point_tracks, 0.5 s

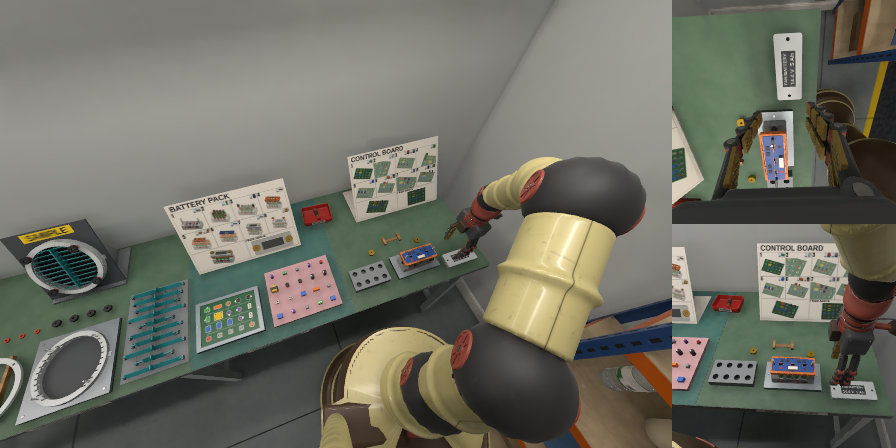R 445 80 922, -1 56 83, 32 79 -53, 71. Base. Camera 938, 0 -56 -83
0: (467.9, 226.8, 0.823)
1: (446.5, 234.3, 0.947)
2: (460.4, 254.6, 0.898)
base: (0.000, 0.000, 0.000)

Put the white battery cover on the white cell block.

0: (480.9, 230.2, 0.855)
1: (458.9, 237.0, 0.978)
2: (472.9, 256.7, 0.930)
